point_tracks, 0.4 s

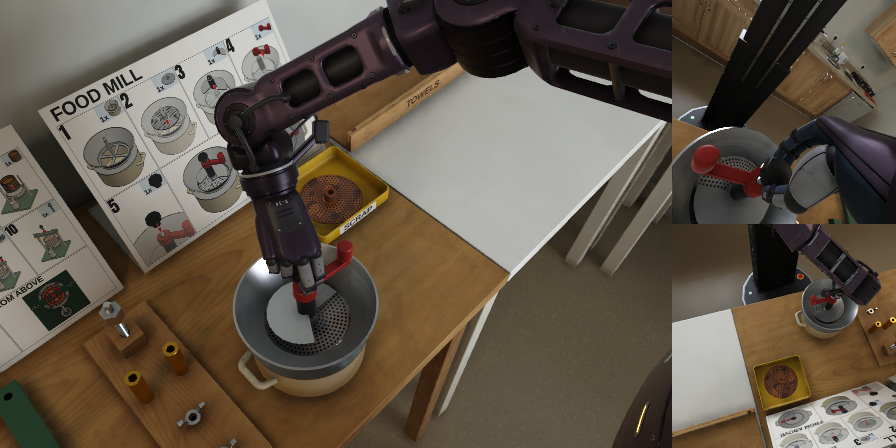R -40 56 694, 0 61 80, 39 73 -56, 28, tips 13 17 104, 20 57 105, 6 57 105, -9 36 47, -18 35 43. Base. Camera 804, 0 -61 -79
0: (296.5, 207.2, 0.599)
1: (295.3, 253.8, 0.707)
2: (309.2, 283.7, 0.681)
3: (0.013, 0.017, 0.104)
4: (0.020, 0.057, 0.105)
5: (0.006, 0.057, 0.105)
6: (-0.009, 0.036, 0.047)
7: (-0.018, 0.035, 0.043)
base: (0.000, 0.000, 0.000)

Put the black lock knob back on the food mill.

0: (296.4, 209.5, 0.602)
1: (297.3, 260.0, 0.706)
2: (306.8, 280.5, 0.688)
3: (0.016, 0.044, 0.095)
4: (0.017, 0.040, 0.100)
5: (0.005, 0.046, 0.101)
6: (-0.009, 0.035, 0.048)
